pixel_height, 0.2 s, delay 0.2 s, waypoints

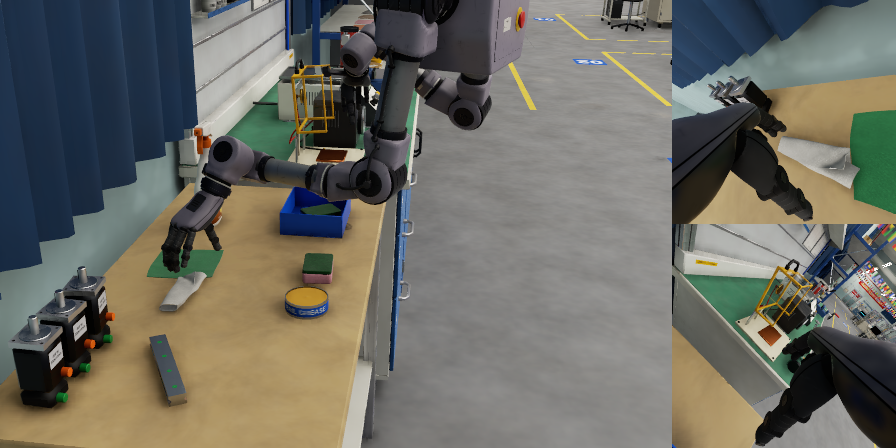R 45 503 2009, 5 100 7, -8 -7 99, 96, tips 15 -12 123, 26 105 124, 5 106 125, -16 106 122, -40 102 103. L -291 658 1412, 4 100 3, 76 -5 65, 96, tips 15 12 123, 26 -103 125, 5 -106 125, -16 -104 122, -39 -98 105. Base. Camera 750, 1 38 92, 100 -1 0

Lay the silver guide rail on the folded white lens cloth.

R349113247499499500500t500500500i500500500m500500500r500500500 L187266092500499500478t500485502i499513500m500514500r501515500l502510504 B500500500
